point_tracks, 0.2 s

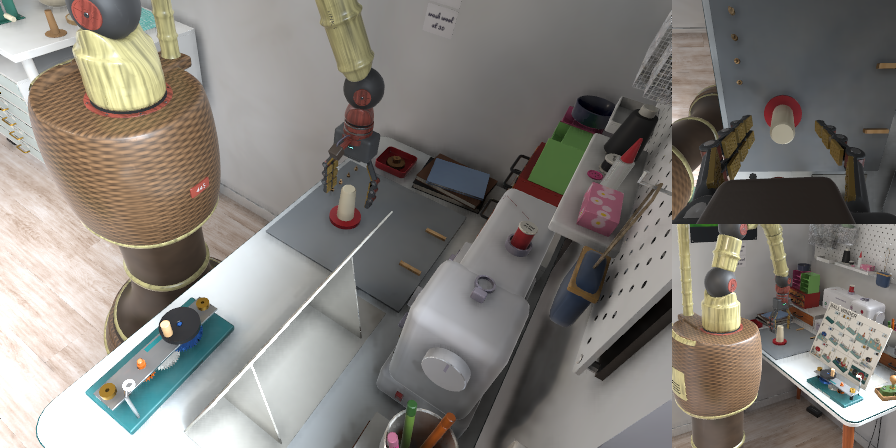R 32 -76 1060, -8 70 71, 84 43 -33, 98. Base. Camera 1542, 8 -70 -71
0: (353.8, 151.8, 0.975)
1: (328.2, 182.4, 1.079)
2: (368.9, 202.1, 1.040)
base: (0.000, 0.000, 0.000)

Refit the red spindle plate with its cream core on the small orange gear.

0: (352.2, 162.7, 0.997)
1: (327.3, 191.7, 1.101)
2: (367.2, 211.2, 1.062)
